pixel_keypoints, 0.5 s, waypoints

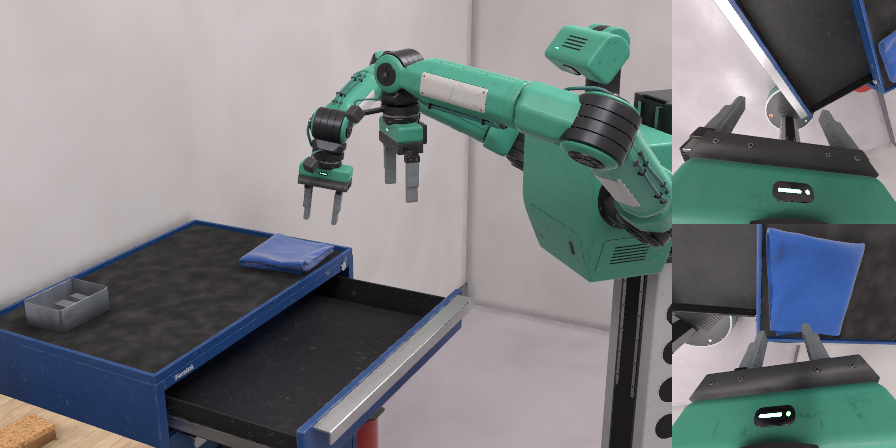R -34 -18 2003, -11 92 37, -97 -19 17, 52. L 117 -69 1637, 3 94 33, -25 -31 92, 110. Camera 1702, -3 -94 -33

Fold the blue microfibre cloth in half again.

R496429514505506518478506504 L563345500552428500575457500
